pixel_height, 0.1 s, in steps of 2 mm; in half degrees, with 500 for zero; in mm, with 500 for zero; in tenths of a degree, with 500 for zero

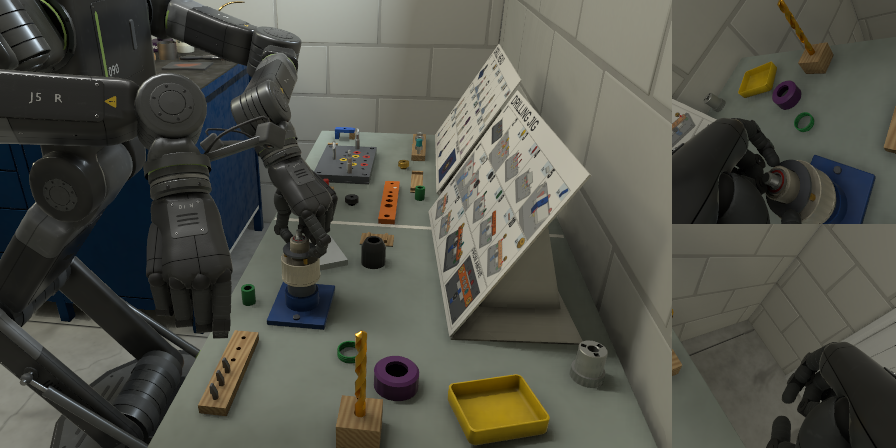R -128 362 472, 0 100 0, 30 0 -96, 5, tips 17 32 106, 18 61 108, 6 44 74, -10 40 66, -21 39 60. L -57 432 745, -1 100 0, -67 0 74, 28, tips 16 -18 107, 16 -77 108, 6 -44 65, -10 -42 58, -22 -41 52. Base. Camera 1334, 0 46 89, 100 1 0

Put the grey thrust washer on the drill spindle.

R215324486500500500503t500497500i499503500m500500499r500501499l500500500 L300250451500500500485t500497499i500504499m500500500r500500500l501501501 B500500500
